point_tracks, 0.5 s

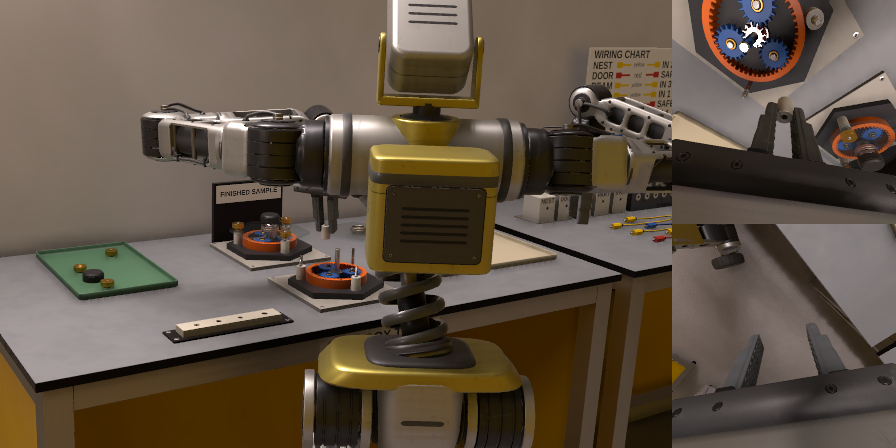R 451 -19 1704, -4 97 25, -3 -25 97, 50. L -19 3 1794, 5 90 43, -90 -15 41, 17. Base. Camera 1409, 4 -97 -25
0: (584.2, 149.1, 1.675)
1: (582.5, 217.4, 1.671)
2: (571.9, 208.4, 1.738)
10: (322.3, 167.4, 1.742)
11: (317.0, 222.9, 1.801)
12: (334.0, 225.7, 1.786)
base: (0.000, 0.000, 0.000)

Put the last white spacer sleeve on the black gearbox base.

0: (584.3, 149.6, 1.674)
1: (582.5, 217.9, 1.670)
2: (571.9, 208.9, 1.738)
10: (350.4, 175.5, 1.739)
11: (349.0, 231.5, 1.794)
12: (358.2, 233.1, 1.785)
